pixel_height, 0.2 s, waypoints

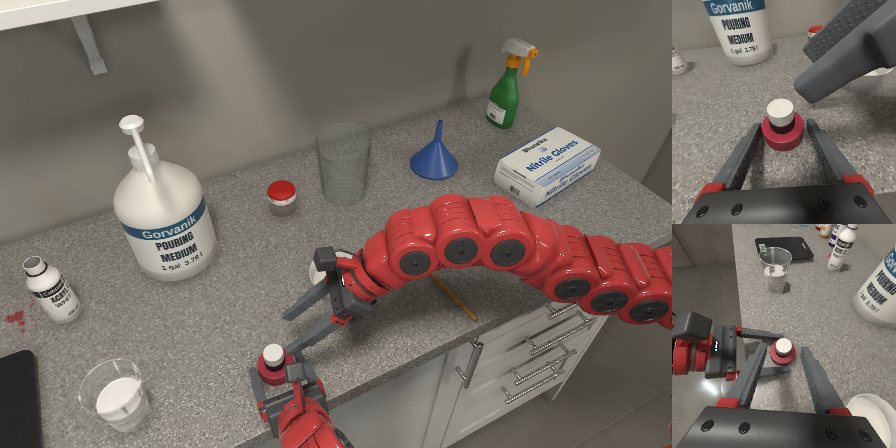R -77 635 409, -71 70 -11, -15 0 99, 49. L -109 729 400, -34 47 81, 92 0 39, 66. Camera 746, -1 71 71, 100 2 0

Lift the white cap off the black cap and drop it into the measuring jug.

R281342082500500500500 L276366016500500500460
